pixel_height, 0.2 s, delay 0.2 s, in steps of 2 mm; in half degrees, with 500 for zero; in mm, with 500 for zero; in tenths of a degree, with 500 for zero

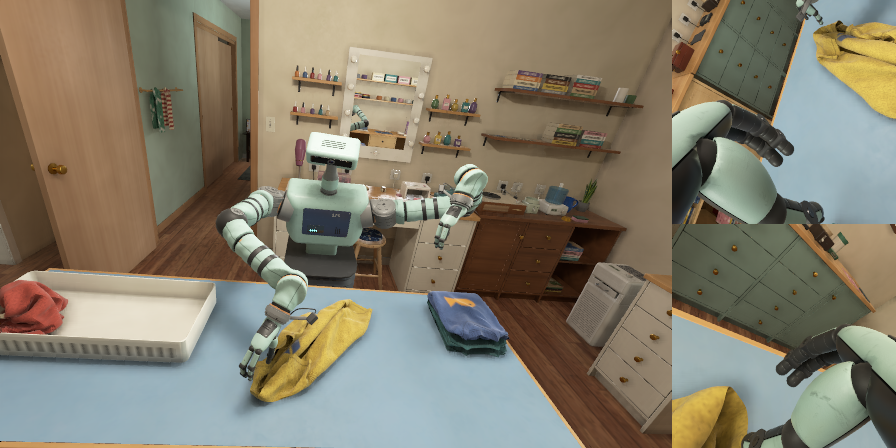R -114 629 522, -9 99 -14, -52 -17 -84, 52, tips 12 7 105, 18 72 105, 3 72 105. L 367 383 814, 5 100 7, 58 -9 81, 43, tips 13 -11 104, 18 -67 105, 3 -68 105. Base. Camera 1514, 5 41 91, 99 -11 0

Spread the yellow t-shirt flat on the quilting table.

R259344470504484499501t500500500i500499500m500500500 L439240566501499499501t500500500i500500500 B500500500
